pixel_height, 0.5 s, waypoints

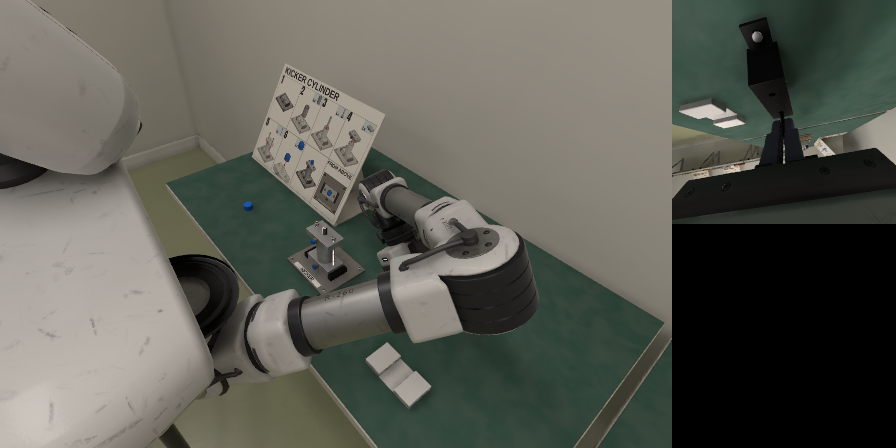R 185 596 471, 44 71 -55, 78 0 63, 5. Base. Camera 669, 1 66 75, 100 -1 0

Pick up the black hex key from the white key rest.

R428298064500500500496 B500500500
